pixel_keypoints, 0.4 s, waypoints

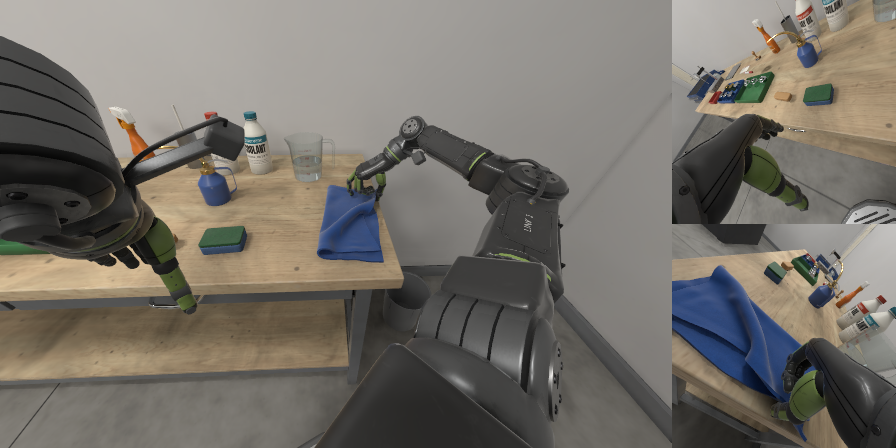R 89 -78 684, -8 77 63, -100 -2 -10, 9, tips 7 9 124, 19 31 88, 5 34 87, -13 84 121, -28 49 109. L -211 64 284, 0 78 63, 73 43 -53, 96, tips 15 12 123, 21 -106 124, 4 -106 125, -13 -107 122, -28 -104 102. Head -47 39. Camera 394, 0 -78 -63

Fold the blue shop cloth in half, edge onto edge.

R536401493535458495522457493t504499500i501515516m500515516r500499500l499510501 L275452498352616499320541499
